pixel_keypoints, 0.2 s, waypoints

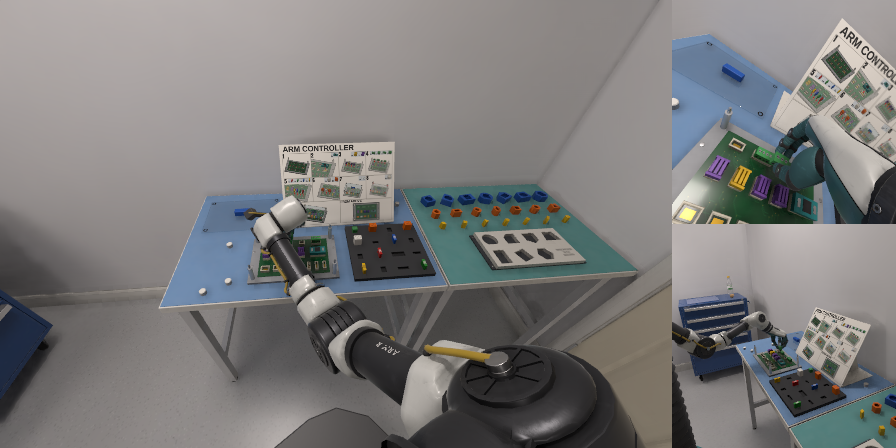R -154 32 854, -11 69 72, -5 -72 69, 10, tips 15 34 124, 22 58 125, 5 59 124, -10 43 56, -22 42 51. Base. Head -36 40. Camera 687, 3 -74 -68

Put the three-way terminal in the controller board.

R439472505442515509443509500t504530486i498484493m500488494r500500500l501499500 B500500500
